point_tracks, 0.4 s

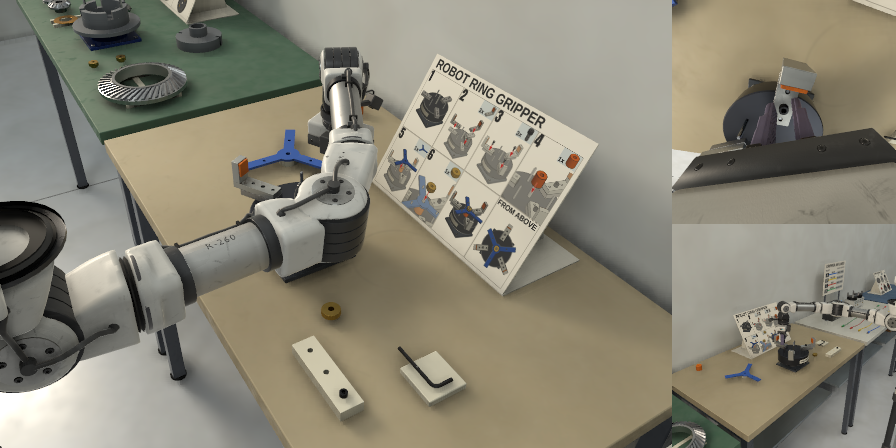R 8 -80 1211, 0 79 61, 85 33 -42, 22. Base. Camera 796, 1 -80 -61
0: (339.7, 122.4, 1.137)
1: (330.0, 176.5, 1.219)
2: (349.1, 183.2, 1.202)
base: (0.000, 0.000, 0.000)

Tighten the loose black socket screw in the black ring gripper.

0: (340.2, 123.1, 1.138)
1: (334.2, 180.0, 1.212)
2: (344.9, 180.8, 1.210)
